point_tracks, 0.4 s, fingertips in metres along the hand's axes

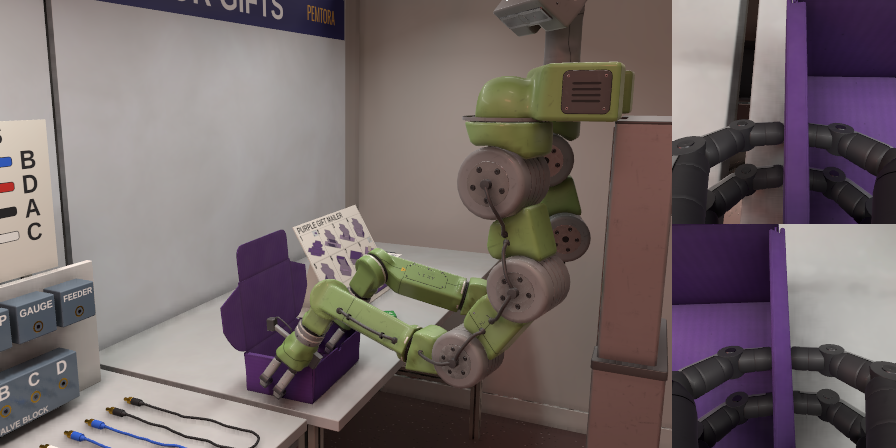R -25 299 1613, -46 78 42, 44 -21 87, 5, tips 19 -12 128, 18 9 128, -18 10 128, -18 -12 126. L -130 350 1396, -47 80 38, 43 -17 89, 4, tips 18 14 129, 18 -6 130, -18 -6 130, -18 15 129. Base. Camera 635, 0 -98 -20
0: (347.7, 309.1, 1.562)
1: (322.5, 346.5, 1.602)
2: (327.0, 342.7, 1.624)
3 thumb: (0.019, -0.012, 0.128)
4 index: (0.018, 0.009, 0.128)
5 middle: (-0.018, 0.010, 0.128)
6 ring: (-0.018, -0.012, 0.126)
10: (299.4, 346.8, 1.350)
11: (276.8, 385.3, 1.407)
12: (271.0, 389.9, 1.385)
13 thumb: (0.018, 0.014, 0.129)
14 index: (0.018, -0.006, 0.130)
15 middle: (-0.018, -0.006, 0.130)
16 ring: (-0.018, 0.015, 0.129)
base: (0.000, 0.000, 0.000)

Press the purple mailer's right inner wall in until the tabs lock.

0: (347.5, 311.2, 1.562)
1: (322.6, 348.2, 1.603)
2: (326.3, 345.1, 1.621)
3 thumb: (0.019, -0.006, 0.125)
4 index: (0.018, -0.004, 0.121)
5 middle: (-0.018, -0.003, 0.122)
6 ring: (-0.018, -0.007, 0.125)
10: (300.1, 348.9, 1.351)
11: (276.4, 387.3, 1.406)
12: (271.7, 391.1, 1.388)
13 thumb: (0.018, 0.003, 0.122)
14 index: (0.017, 0.015, 0.114)
15 middle: (-0.019, 0.013, 0.115)
16 ring: (-0.019, -0.003, 0.118)
